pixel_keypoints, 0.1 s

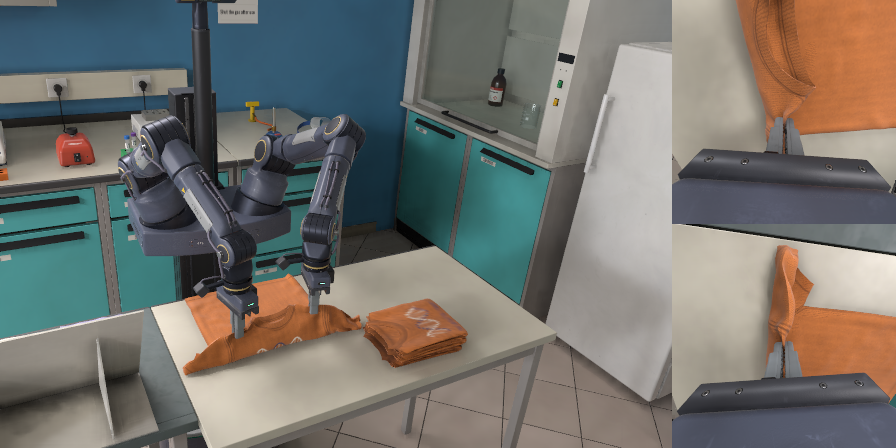R -233 255 1362, -6 90 43, -64 -37 67, 3. L -58 213 1464, -7 90 43, -29 -43 85, 3. Base. Camera 898, 6 -90 -43

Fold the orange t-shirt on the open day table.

R401592499403660501400655497 L479561498475618501479628496 B500500500
